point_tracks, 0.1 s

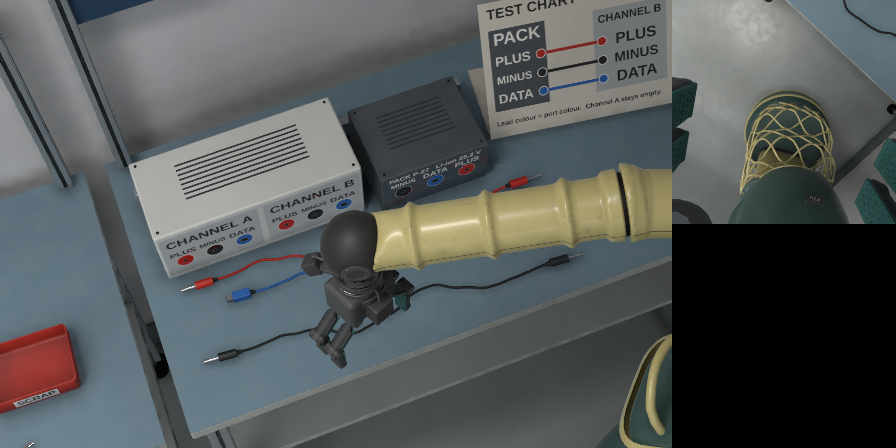R 40 144 1584, 7 52 85, 73 -61 31, 112. Camera 1850, -7 -51 -85
0: (359.1, 285.0, 1.482)
1: (329.6, 355.0, 1.564)
2: (396.6, 295.1, 1.605)

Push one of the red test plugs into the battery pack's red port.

0: (361.4, 282.6, 1.488)
1: (341.6, 342.6, 1.577)
2: (389.3, 302.2, 1.604)
